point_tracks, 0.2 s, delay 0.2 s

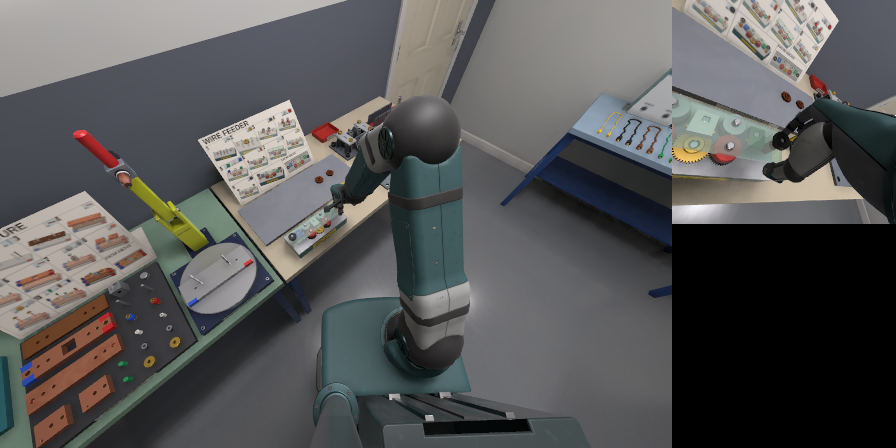R 6 -70 877, 0 54 84, -30 -80 52, 33, tips 15 14 124, 15 82 126, 6 44 74. Base. Head -2 57. Camera 804, 0 -54 -84
0: (336.7, 184.1, 0.776)
1: (338.7, 210.4, 0.863)
2: (334.6, 200.0, 0.891)
3: (0.015, 0.014, 0.124)
4: (0.015, 0.082, 0.126)
5: (0.006, 0.044, 0.074)
base: (0.000, 0.000, 0.000)
head: (-0.027, 1.000)

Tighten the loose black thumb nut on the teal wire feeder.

0: (344.5, 189.7, 0.764)
1: (345.4, 215.8, 0.851)
2: (341.6, 205.4, 0.878)
4: (0.015, 0.078, 0.126)
5: (0.007, 0.043, 0.074)
